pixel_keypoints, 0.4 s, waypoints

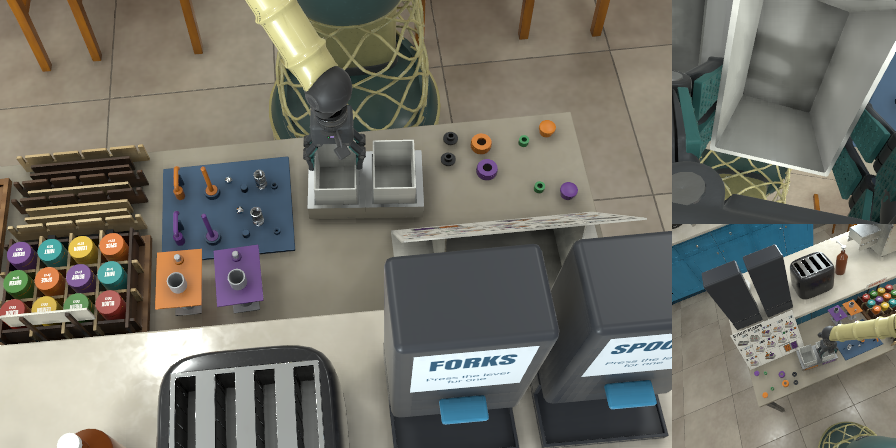R -1 -138 1633, 6 46 89, -100 2 5, 84. Camera 2289, -5 -45 -89

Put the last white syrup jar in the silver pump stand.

R495350500526397500471400500
